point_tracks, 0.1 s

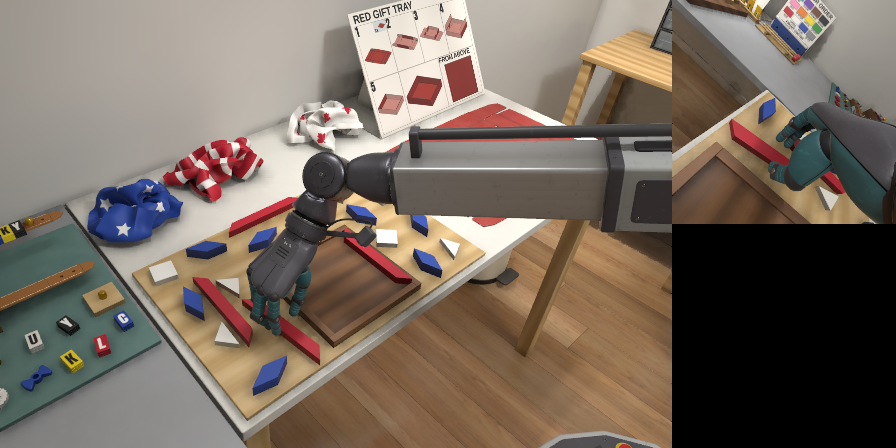R -82 144 836, -6 78 62, -66 43 -61, 30, tips 15 25 122, 24 70 123, 7 70 123, -9 32 78, -18 32 70. Base. Camera 1492, 4 -77 -64
0: (282.1, 258.4, 0.762)
1: (293.6, 307.4, 0.851)
2: (270.3, 324.8, 0.820)
3: (0.015, 0.025, 0.122)
4: (0.024, 0.070, 0.123)
5: (0.007, 0.070, 0.123)
6: (-0.009, 0.032, 0.078)
7: (-0.018, 0.032, 0.070)
base: (0.000, 0.000, 0.000)

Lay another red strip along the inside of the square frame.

0: (282.1, 262.3, 0.768)
1: (293.6, 310.5, 0.857)
2: (270.4, 327.9, 0.827)
